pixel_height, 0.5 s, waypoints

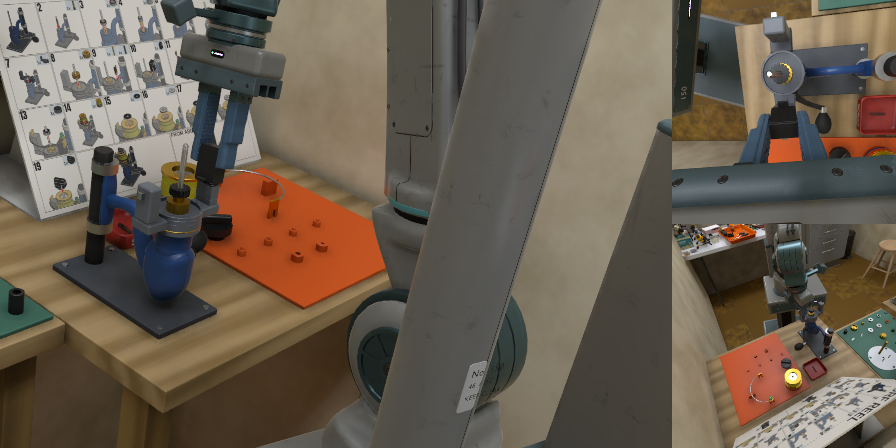R -61 384 952, -3 97 -24, -80 12 59, 26. Camera 564, 8 42 90, 98 -19 0

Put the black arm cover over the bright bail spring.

R212157178510500499474
